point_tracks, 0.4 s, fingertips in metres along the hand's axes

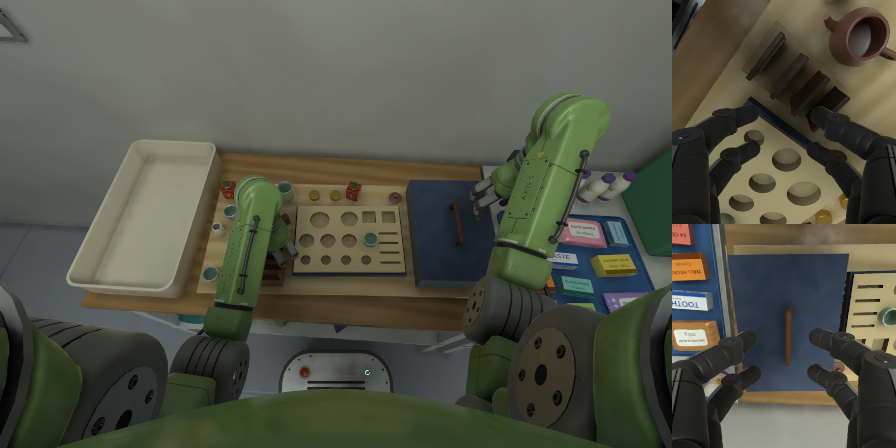R 351 -34 683, 0 47 88, -100 0 0, 43, tips 18 -30 147, 18 30 147, -18 30 147, -18 -30 147. L -151 68 817, 0 47 88, -62 -69 37, 44, tips 18 30 146, 18 -30 146, -18 -30 147, -18 30 146. Base. Head 0 62. Camera 867, 0 -47 -88
0: (520.5, 175.1, 0.577)
1: (505.9, 207.7, 0.683)
2: (477.6, 207.7, 0.683)
3 thumb: (0.018, -0.030, 0.147)
4 index: (0.018, 0.030, 0.147)
5 middle: (-0.018, 0.030, 0.147)
6 ring: (-0.018, -0.030, 0.147)
10: (270.0, 228.0, 0.712)
11: (272.1, 240.1, 0.829)
12: (285.2, 257.3, 0.805)
13 thumb: (0.018, 0.030, 0.146)
14 index: (0.018, -0.030, 0.146)
15 middle: (-0.018, -0.030, 0.147)
16 ring: (-0.018, 0.030, 0.146)
base: (0.000, 0.000, 0.000)
head: (0.002, 1.083)

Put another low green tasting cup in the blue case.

0: (520.6, 175.1, 0.577)
1: (506.1, 207.7, 0.683)
2: (477.6, 207.6, 0.683)
4 index: (0.018, 0.030, 0.146)
5 middle: (-0.018, 0.030, 0.146)
10: (228.2, 237.2, 0.704)
11: (236.8, 247.5, 0.822)
12: (247.0, 266.3, 0.798)
15 middle: (-0.018, -0.029, 0.146)
16 ring: (-0.018, 0.029, 0.146)
